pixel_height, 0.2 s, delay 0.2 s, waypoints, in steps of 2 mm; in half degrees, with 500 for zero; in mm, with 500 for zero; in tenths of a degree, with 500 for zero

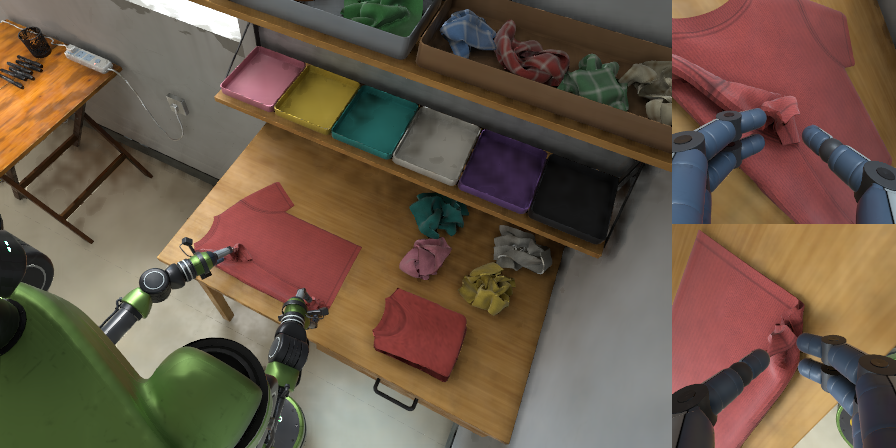R -59 1178 412, 25 85 47, 23 42 -88, 22, tips 0 -20 146, 12 19 146, -12 19 147. L -324 1173 576, 33 71 62, 82 -54 18, 29, tips 0 24 146, 12 -23 147, -12 -23 147. Base. Camera 2017, 1 86 50, 100 -1 0

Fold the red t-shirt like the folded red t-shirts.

R309307413500500500501i500500500m500500500 L224255416500500500501t500500500i500500501m500500501 B501500500
